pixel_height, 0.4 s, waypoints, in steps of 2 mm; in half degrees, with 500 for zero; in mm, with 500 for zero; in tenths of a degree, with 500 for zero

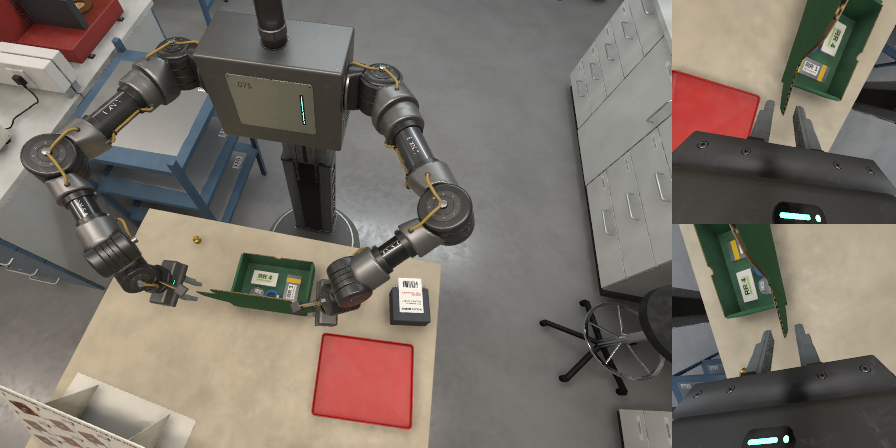R -400 950 265, 32 95 5, -15 11 -98, 30. L -51 948 218, -30 95 11, 3 -10 99, 28. Base. Camera 2036, 0 89 45, 100 0 0

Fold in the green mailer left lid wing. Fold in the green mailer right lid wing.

R199291532500500500500 L315307533
